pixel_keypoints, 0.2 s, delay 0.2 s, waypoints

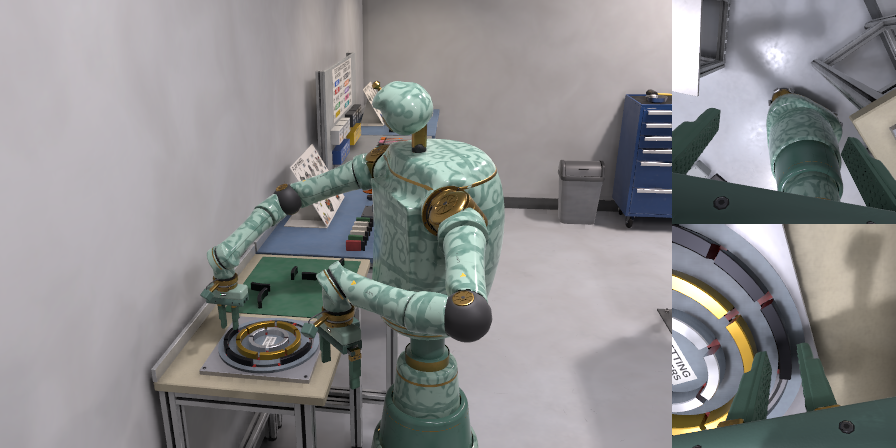R -305 287 1804, 3 94 35, -97 -6 25, 25. L 9 318 1377, 3 94 35, -51 -29 81, 110. Base. Camera 1804, -3 -94 -35

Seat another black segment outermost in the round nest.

R394580516405638516391635516 L501643500488695500519736500 B500500500
